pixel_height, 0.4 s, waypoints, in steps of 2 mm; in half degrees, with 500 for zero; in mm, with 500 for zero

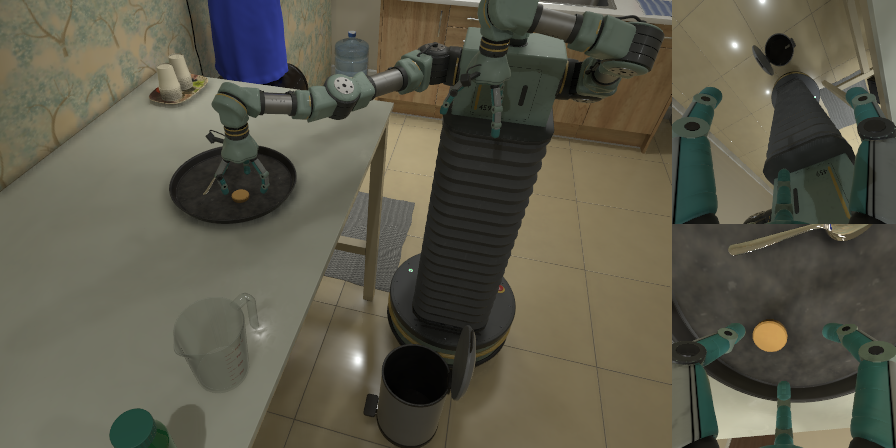R -245 778 1020, 0 100 0, 84 0 55, 97, tips 0 -57 147, 49 28 146, -49 28 147. L 338 567 1009, 0 100 0, -96 0 28, 142, tips 0 82 147, 71 -41 147, -71 -41 147. Camera 1894, 0 67 74, 100 0 0

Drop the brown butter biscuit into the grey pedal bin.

R246189545500498500501t500500500i500500500m500500500 L478113664500500500500
